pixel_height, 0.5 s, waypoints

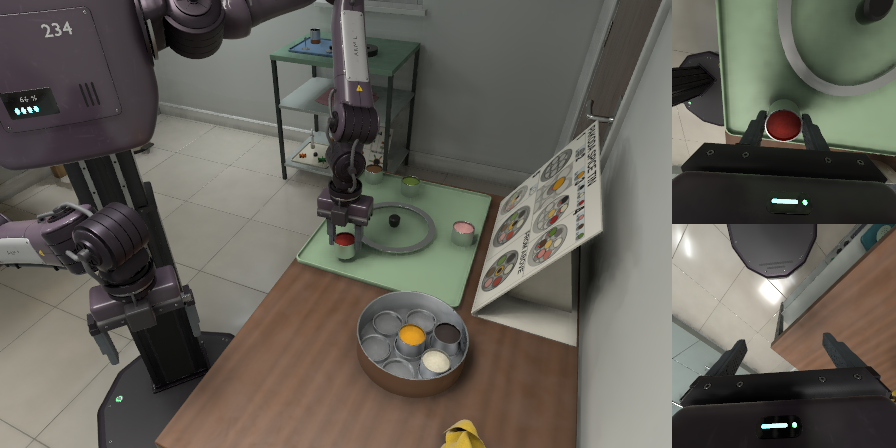R -284 557 429, 0 100 0, 91 0 42, 110. L 13 641 761, 0 100 1, 94 0 -34, 49. Base. Camera 689, -1 61 79, 100 1 0

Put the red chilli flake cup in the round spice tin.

R154340133500500500500 L349234108500500500493 B500500500
